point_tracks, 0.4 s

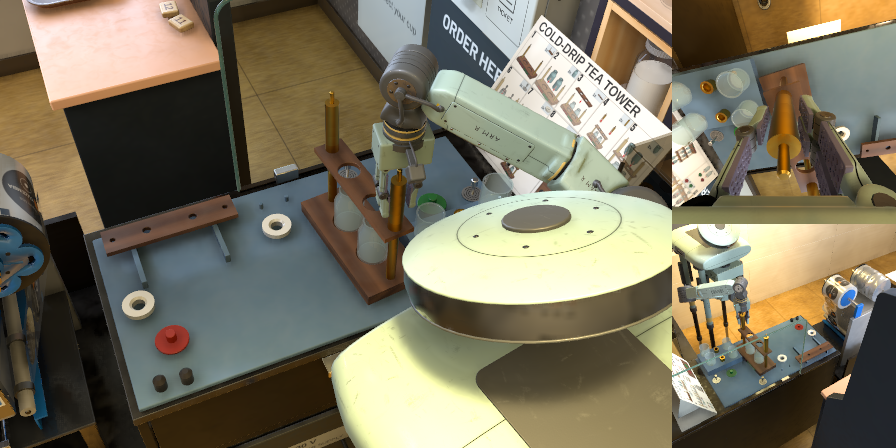R 100 -42 1212, -1 66 75, -98 15 -14, 34. Base. Camera 1111, 0 -67 -74
0: (401.6, 143.0, 1.122)
1: (412.2, 195.0, 1.216)
2: (380.0, 199.7, 1.209)
base: (0.000, 0.000, 0.000)

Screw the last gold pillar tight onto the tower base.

0: (401.6, 143.3, 1.122)
1: (406.1, 196.1, 1.214)
2: (386.4, 199.0, 1.210)
